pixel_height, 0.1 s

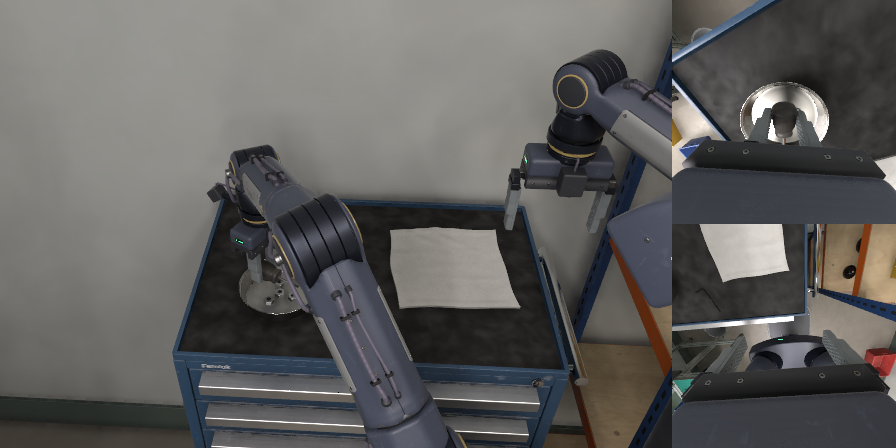R 318 596 730, 0 100 0, 100 0 -6, 110. L -128 821 866, 0 100 0, 53 0 85, 35. Camera 891, 0 64 77, 100 -1 0

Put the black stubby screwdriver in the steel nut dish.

R550220295500500500500 L263268069500500500485
